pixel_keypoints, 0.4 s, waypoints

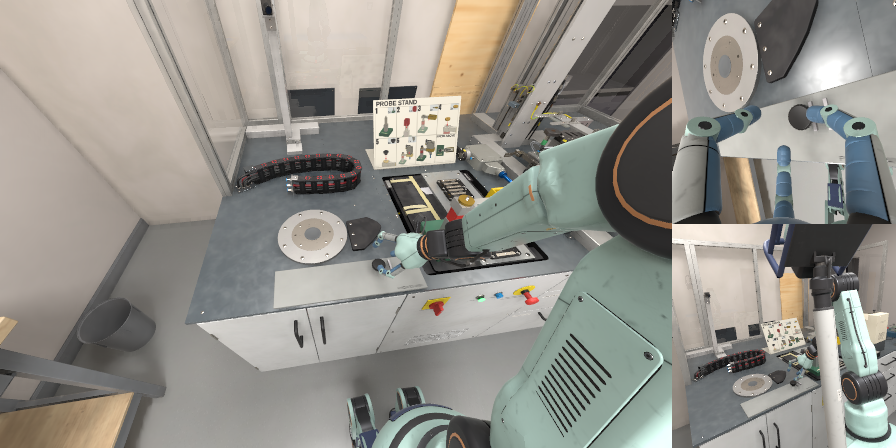R 141 91 653, -46 24 86, 59 80 9, 59, tips 0 -38 147, 32 19 147, -32 19 146. Base. Camera 1497, 0 -67 -74

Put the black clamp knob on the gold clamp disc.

R566549583531538570547571570t500500500i500500500m499500500 B500500500
